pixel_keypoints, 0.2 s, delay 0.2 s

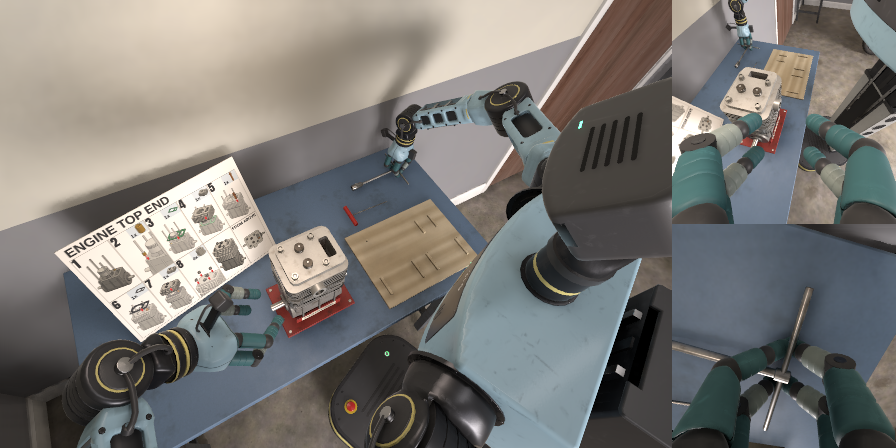R 206 -189 1219, -6 54 84, 73 -55 40, 0, tips 18 -1 127, 19 6 132, -19 -1 127, -19 -8 133. L -120 145 551, 52 -9 85, 69 63 -36, 40, tips 18 28 131, 19 -28 131, -19 -28 131, -19 28 131. Base. Camera 923, 6 -54 -84

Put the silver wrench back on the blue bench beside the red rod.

R566380500555421499561414502t500490504i500505499m500512504r500496498 L357679500436658499411614502t500500500i500500500m500500500r500500500 B500500500
